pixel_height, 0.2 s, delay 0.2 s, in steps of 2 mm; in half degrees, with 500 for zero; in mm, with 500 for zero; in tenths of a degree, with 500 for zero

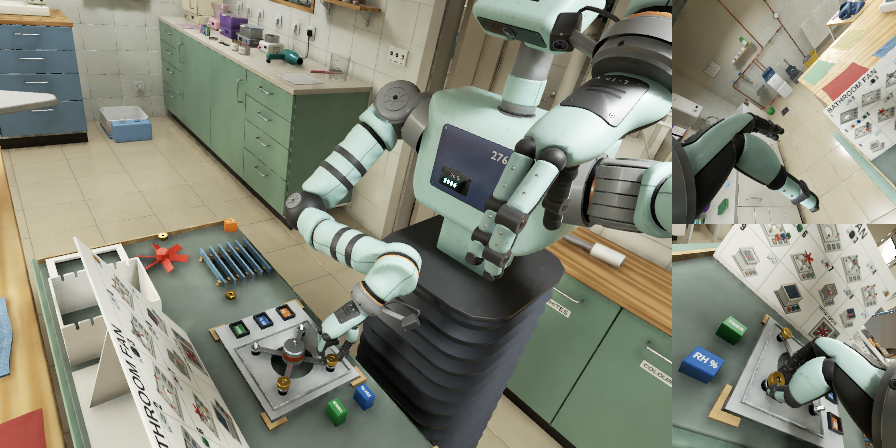R 78 607 560, -1 100 0, -93 -1 -37, 7, tips 14 26 104, 13 55 105, 5 37 52. L 152 144 261, 0 100 0, 76 0 65, 81, tips 13 10 103, 18 -89 104, 3 -90 105. Base. Camera 1512, 7 51 86, 99 -14 0

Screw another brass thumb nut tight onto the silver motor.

R331357452501433499504t500497500i501503500m500500500 L521233684 B500500500
